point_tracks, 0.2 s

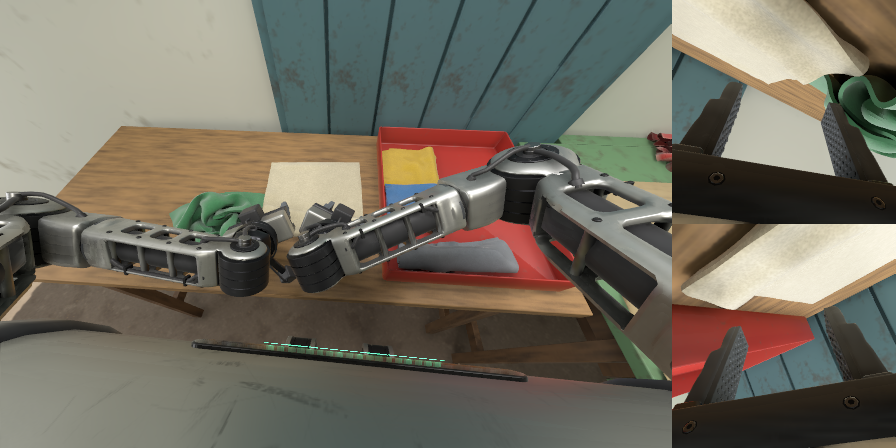R 20 -21 483, 22 -34 91, -89 -45 4, 61. L -146 -23 487, -12 -38 92, -94 35 2, 64. Base. Head 5 58. Camera 1270, 0 -53 -85
0: (331.0, 235.2, 0.373)
1: (361.0, 222.0, 0.481)
2: (327.3, 205.0, 0.484)
10: (257.2, 236.6, 0.377)
11: (250.1, 219.2, 0.488)
12: (286.0, 205.7, 0.486)
base: (0.000, 0.000, 0.000)
head: (0.088, 1.011)

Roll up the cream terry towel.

0: (333.1, 218.4, 0.373)
1: (362.1, 216.7, 0.483)
2: (331.6, 196.2, 0.489)
10: (256.6, 221.7, 0.375)
11: (249.0, 215.2, 0.488)
12: (283.1, 197.3, 0.489)
